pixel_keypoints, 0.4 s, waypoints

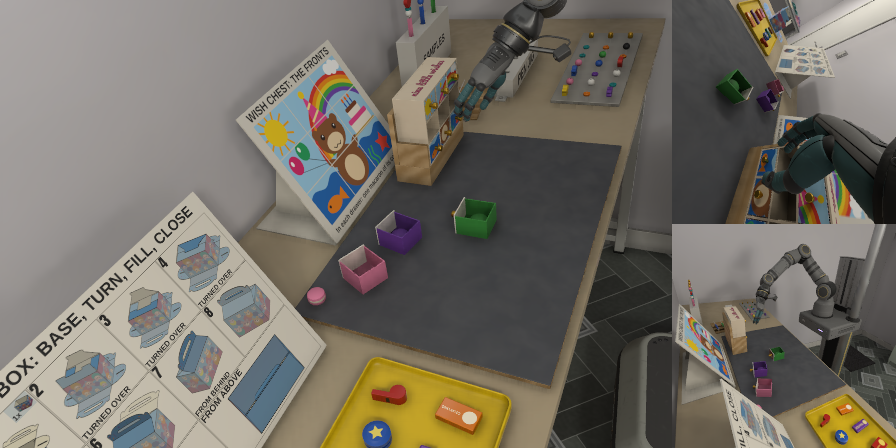R 250 -206 1062, -12 63 76, -76 43 -48, 39, tips 12 14 104, 18 65 105, 4 66 105. Base. Camera 677, -19 -77 -61

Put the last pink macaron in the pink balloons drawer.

R649275463654358456620370470t500495500i500504500m500504500
